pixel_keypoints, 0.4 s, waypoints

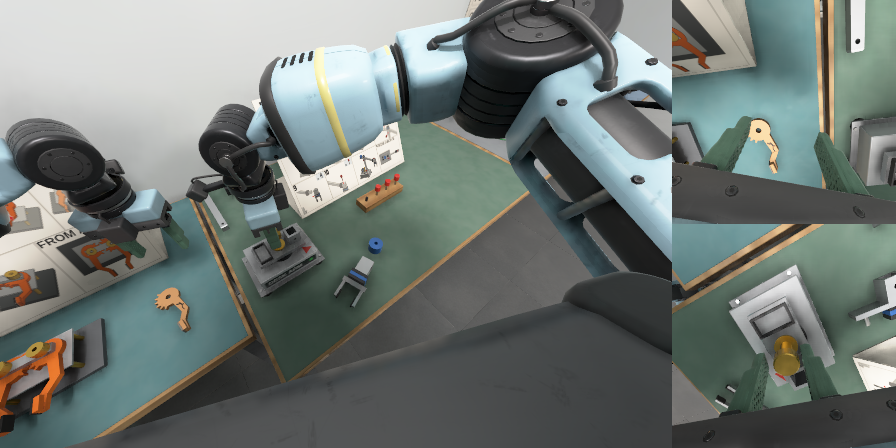R -129 21 455, 1 62 79, -37 -73 58, 36. L -343 44 440, 0 62 78, 97 -20 16, 70. Base. Head -14 52. Camera 484, 0 -62 -79

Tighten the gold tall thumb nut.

R420449502449518526424508477 L279469500350524500301539499 B500500500
